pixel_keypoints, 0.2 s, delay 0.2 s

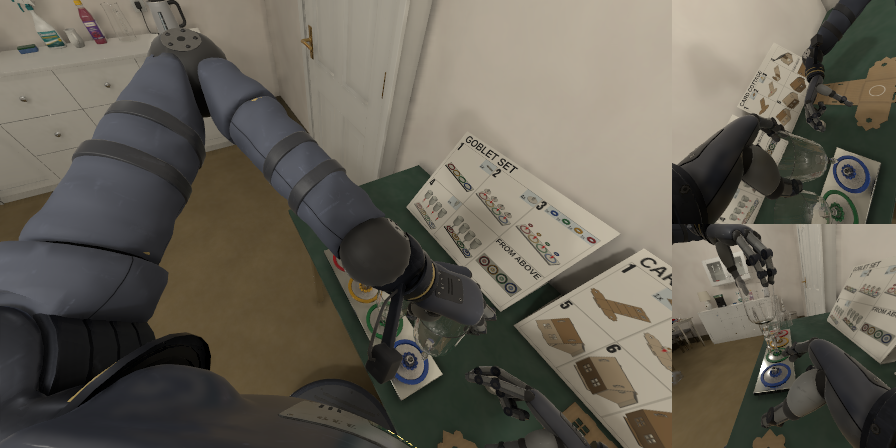R 262 333 442, -80 30 51, -7 -91 41, 92, tips 15 -7 124, 24 101 126, 6 100 126, -10 40 66, -21 39 59. L 167 151 397, 14 52 84, -97 -8 22, 69, tips 15 -6 125, 24 -89 126, 6 -90 125, -10 -43 56, -22 -42 51. Base. Head 20 51. Camera 669, 0 -62 -78

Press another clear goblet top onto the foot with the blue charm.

R731788501656841498635721503t500500500i499499500m500500500r500500500l500500500 L621674532575658541621681549t502467496i498515500m500517498r500501500l500500500 B500500500 E499500
